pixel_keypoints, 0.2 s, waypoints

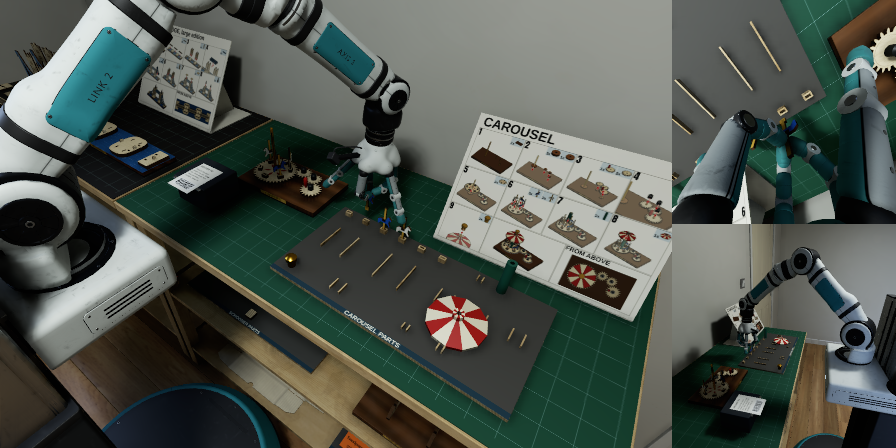R 79 -66 925, -7 73 68, 57 -53 63, 3, tips 0 -8 132, 100 -33 140, 6 7 134, -6 8 133, -100 -32 140. Base. Camera 644, 1 -76 -65

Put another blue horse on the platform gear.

R534364494526436495528431492t500507494i501500500m494493493r505494493l499500500 B500500500
